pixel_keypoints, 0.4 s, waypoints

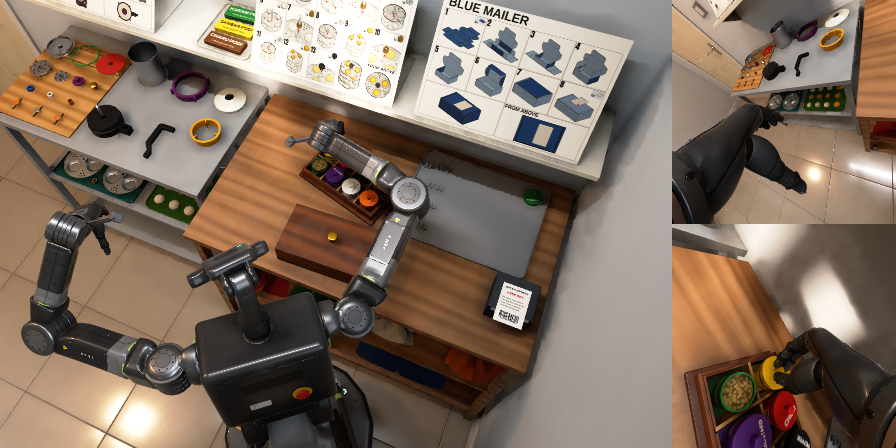R -17 -246 1729, 18 42 89, -3 -90 44, 4, tips 15 36 125, 24 54 125, 7 57 126, -10 43 56, -22 42 51. L -600 19 1436, 3 49 87, 28 83 -48, 96, tips 15 12 123, 21 -106 124, 4 -106 125, -13 -107 122, -28 -104 102. Base. Camera 1471, -3 -49 -87

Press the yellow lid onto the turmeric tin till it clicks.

R488349502496385503496380501t501511496i499496498m500493497r500500500l501499500 L250474500272538500268482500 B500500500
